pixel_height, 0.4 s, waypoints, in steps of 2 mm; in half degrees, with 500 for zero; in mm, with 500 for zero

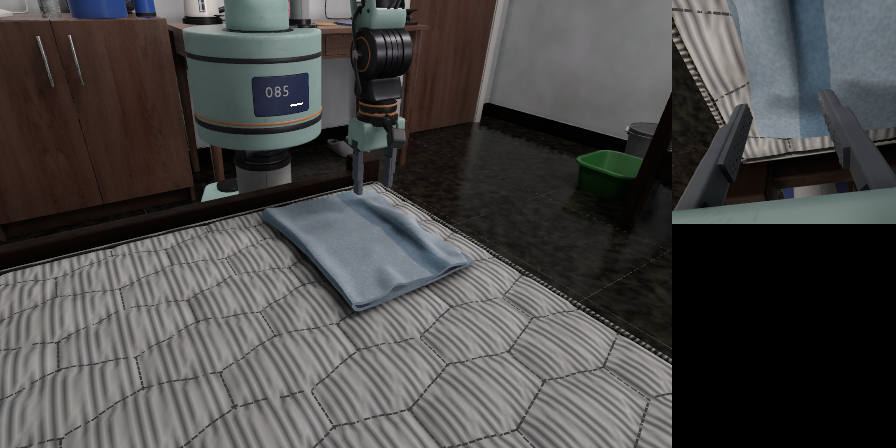R 74 317 690, 1 100 -1, -86 1 -51, 55. Camera 914, 1 50 87, 100 -2 0

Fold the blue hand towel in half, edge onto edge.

R361179297501499501500
